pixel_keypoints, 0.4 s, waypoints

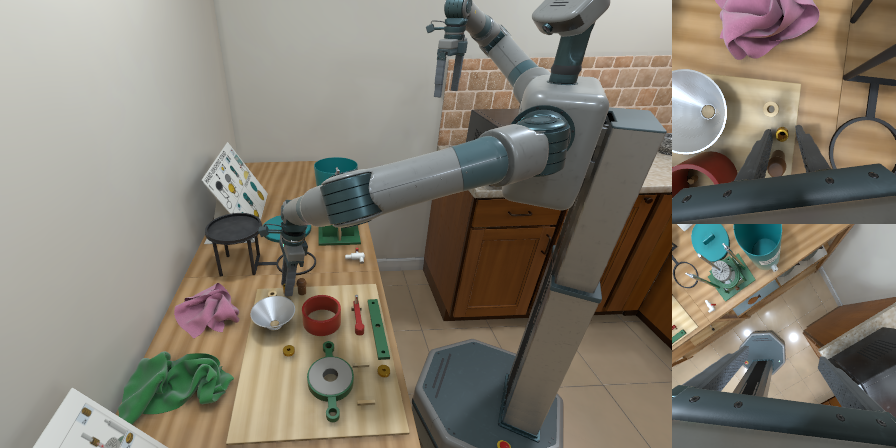R 394 -476 1303, 1 86 51, 63 -40 66, 128. L -152 194 1133, -15 88 46, -30 -48 82, 43. Base. Camera 771, -1 -86 -51

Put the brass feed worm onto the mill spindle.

R614245500 L454545502450590487451596516 B500500500
